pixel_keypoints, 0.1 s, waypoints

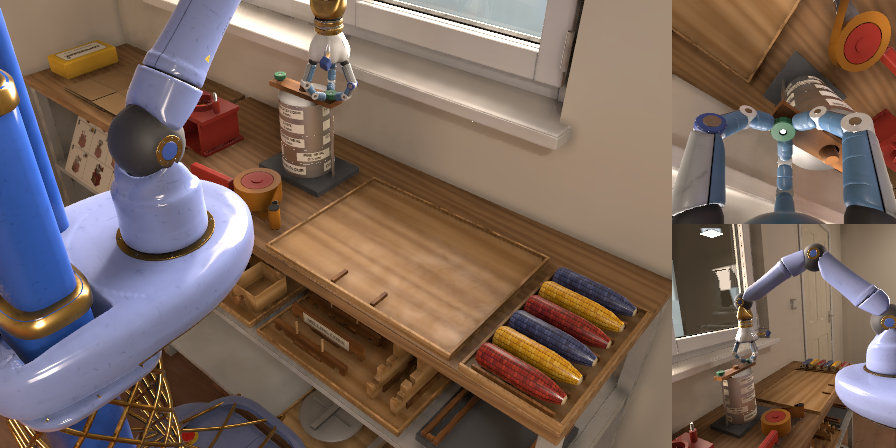R -12 -279 1440, 2 80 59, -82 -33 46, 24, tips 0 -21 134, 17 9 134, -17 11 134. Base. Camera 1591, -2 -81 -59

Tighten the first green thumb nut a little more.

R492231501497313502489306500t500508493i487494489m511491489 B500500500
